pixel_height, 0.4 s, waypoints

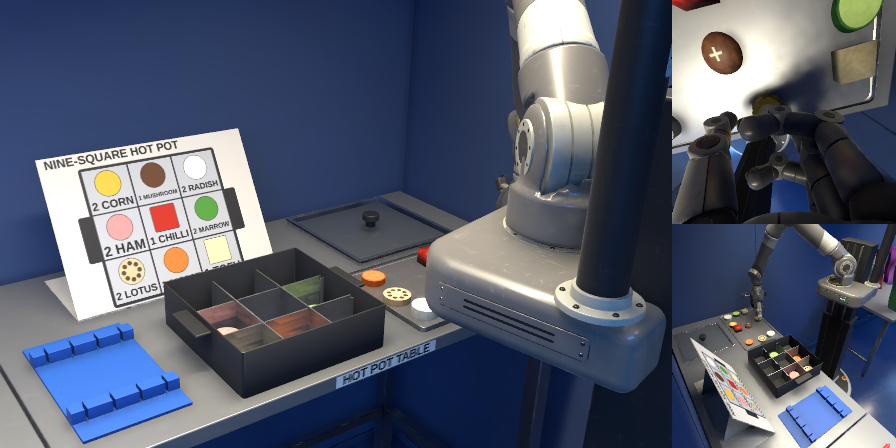R 380 663 1415, 1 100 0, 95 -1 31, 68, tips 0 -78 180, 30 -26 118, 0 13 190, -30 -25 119. Base. Camera 725, 1 38 92, 100 -3 0

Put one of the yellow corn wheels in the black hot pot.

R516271041501500500493t500508503i501500500m500500501r500500500
